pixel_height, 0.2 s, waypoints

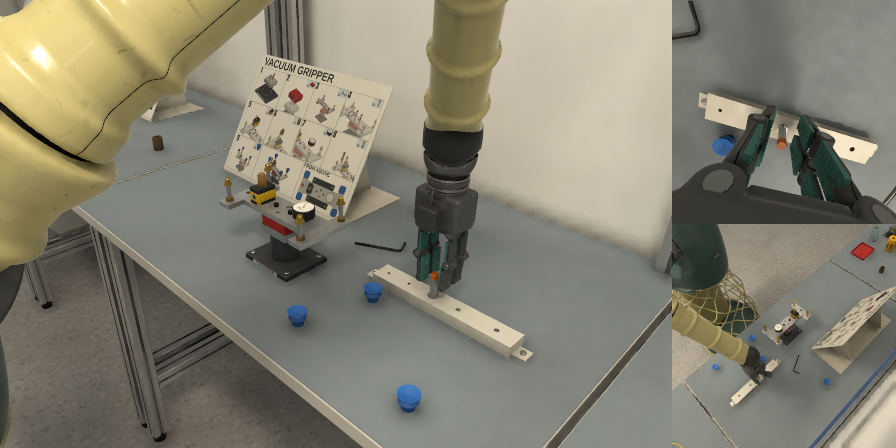R 164 512 767, 0 100 0, 71 0 -70, 30. Camera 576, 0 48 87, 100 1 0

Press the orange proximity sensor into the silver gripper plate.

R438270063500500500470
